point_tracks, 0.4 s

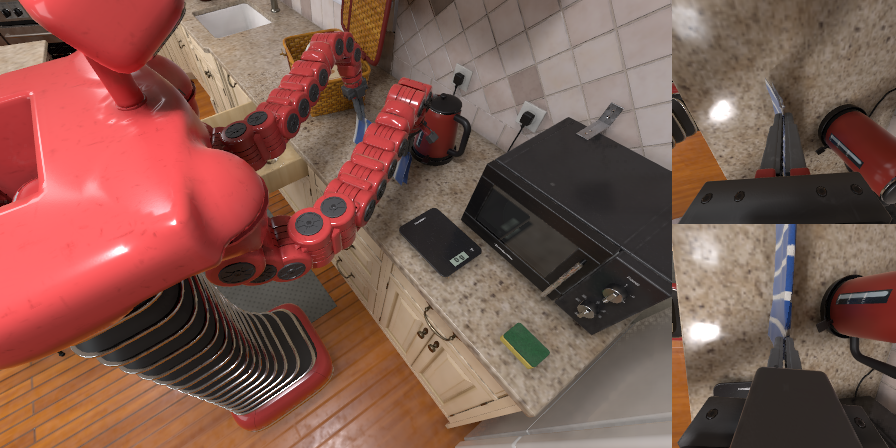R 233 -241 1042, 11 36 93, 82 -57 13, 3. L 95 -402 1166, 26 55 79, 81 -57 13, 2. Camera 1811, -4 -59 -81
0: (409.1, 127.2, 0.931)
1: (402.3, 152.3, 1.040)
2: (407.7, 148.7, 1.043)
10: (353.5, 86.1, 1.071)
11: (362.8, 113.4, 1.168)
12: (358.0, 116.5, 1.165)

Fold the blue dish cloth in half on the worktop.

0: (408.7, 127.3, 0.930)
1: (402.4, 152.1, 1.040)
2: (407.1, 148.9, 1.043)
10: (353.3, 85.9, 1.070)
11: (362.4, 113.3, 1.167)
12: (358.1, 116.1, 1.164)
